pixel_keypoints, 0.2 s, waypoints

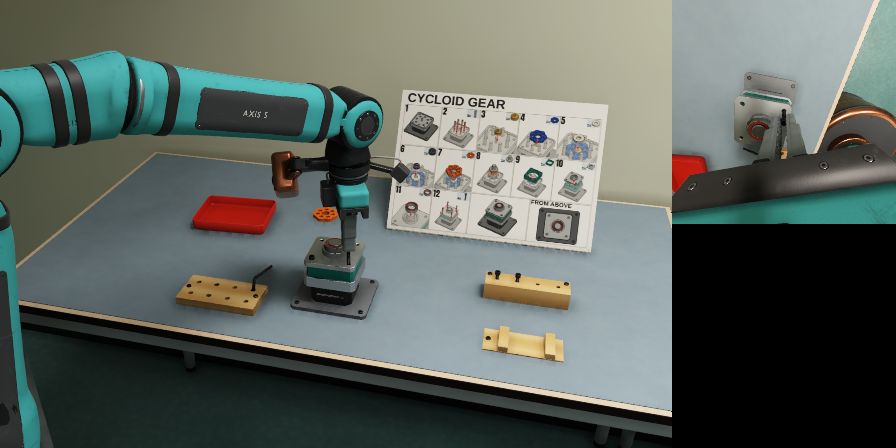R 21 30 1181, 1 87 49, 16 49 -86, 8. Camera 749, -1 -87 -49

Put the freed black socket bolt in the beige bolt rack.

R512419495512510492511520498
